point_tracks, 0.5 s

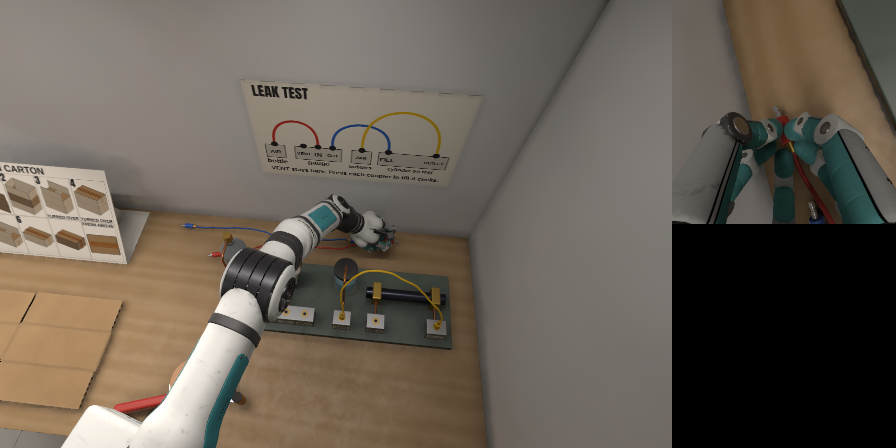R 149 45 1168, 62 30 72, -77 37 51, 18, tips 0 -15 147, 14 -5 146, 10 14 148, -10 14 148, -14 -5 147. Base. Camera 1069, 0 -53 -85
0: (361.5, 226.1, 1.081)
1: (389.6, 235.8, 1.158)
2: (379.1, 240.1, 1.177)
3: (0.000, -0.015, 0.147)
4: (0.014, -0.005, 0.146)
5: (0.010, 0.014, 0.148)
6: (-0.010, 0.014, 0.148)
7: (-0.014, -0.005, 0.147)
base: (0.000, 0.000, 0.000)

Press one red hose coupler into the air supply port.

0: (361.5, 226.2, 1.081)
1: (387.3, 236.8, 1.162)
2: (381.3, 239.3, 1.173)
4: (0.015, -0.004, 0.147)
5: (0.005, 0.010, 0.146)
6: (-0.005, 0.012, 0.146)
